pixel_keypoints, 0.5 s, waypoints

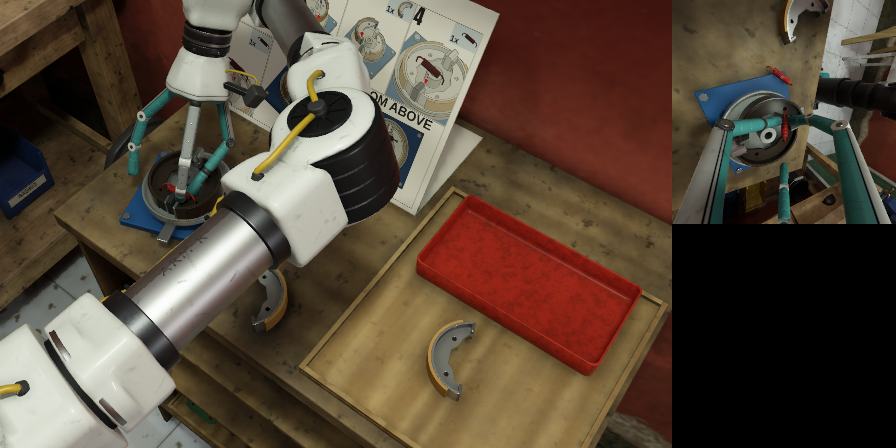R -211 -45 1025, -23 85 47, -81 10 -58, 57, tips 0 -10 198, 10 7 198, -72 42 200. Base. Camera 858, 0 -59 -81

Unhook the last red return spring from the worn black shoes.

R360301478368422476325427486t500509497i494494497m500500500 B500500500
